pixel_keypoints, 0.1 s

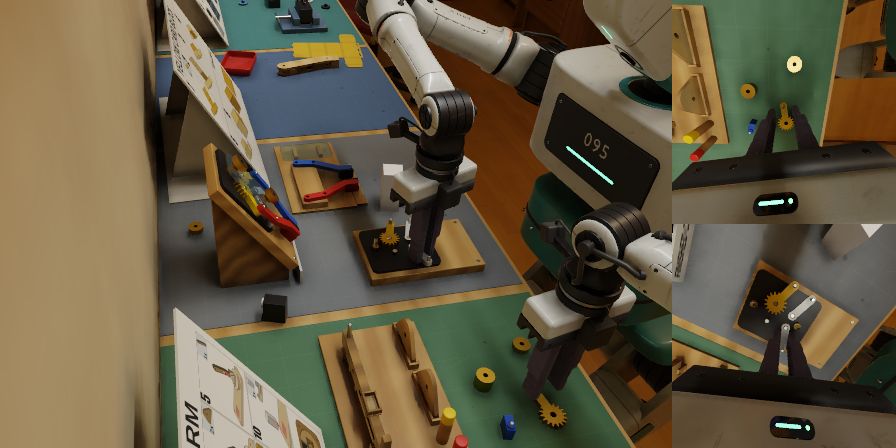R 142 45 1000, -5 77 64, 84 -32 44, 13. L 279 212 804, -5 77 64, 92 -22 33, 30. Base. Camera 700, 5 -77 -64

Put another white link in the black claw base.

R594453500572546497594532503 L732645500 B500500500
